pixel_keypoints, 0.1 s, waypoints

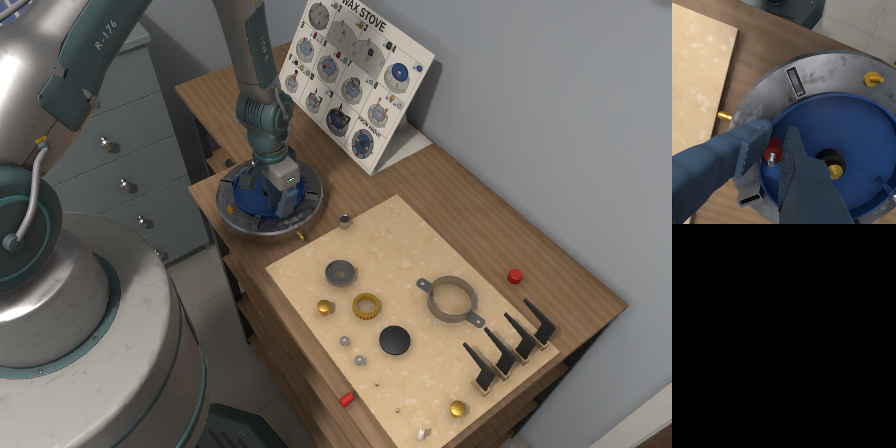R -119 -40 1092, 0 62 78, -62 -61 49, 14. Camera 893, -1 -62 -78

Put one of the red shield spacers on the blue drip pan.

R436408500448479498435459504
